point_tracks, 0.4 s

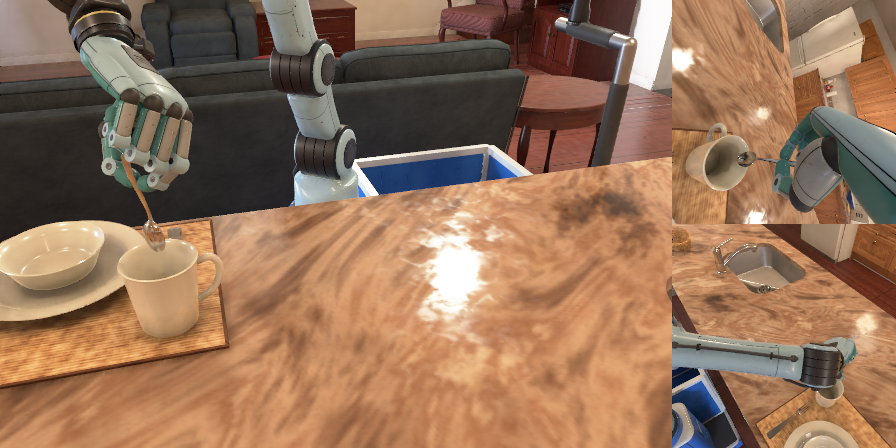R -222 -37 629, -20 98 4, 90 20 -39, 0, tips 21 43 128, 22 63 130, 8 52 81, -12 49 71, -26 48 65. Camera 484, -2 -87 -50
0: (156.1, 83.4, 0.624)
1: (128.7, 188.4, 0.633)
2: (142.4, 191.6, 0.625)
3: (0.021, 0.043, 0.128)
4: (0.022, 0.063, 0.130)
5: (0.008, 0.052, 0.081)
6: (-0.012, 0.049, 0.071)
7: (-0.026, 0.048, 0.065)

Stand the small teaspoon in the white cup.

0: (170.7, 151.0, 0.668)
1: (144.7, 248.3, 0.677)
2: (157.9, 252.1, 0.669)
3: (0.022, 0.046, 0.127)
4: (0.023, 0.060, 0.129)
7: (-0.025, 0.048, 0.064)
